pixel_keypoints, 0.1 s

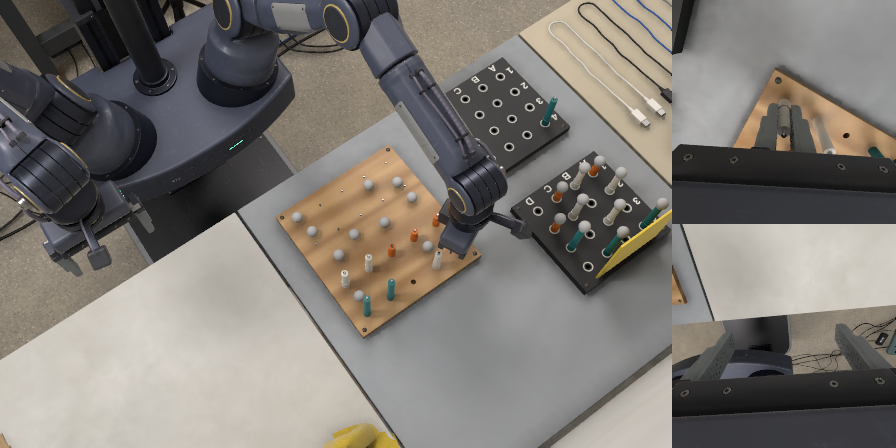R -333 32 1100, 5 40 92, -83 53 -19, 110. L 217 34 1300, 5 40 92, -50 80 -32, 11. Base. Camera 2063, -5 -40 -92

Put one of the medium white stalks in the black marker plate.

R247481500314496500237567500 L630485499619533500625520497 B500500500
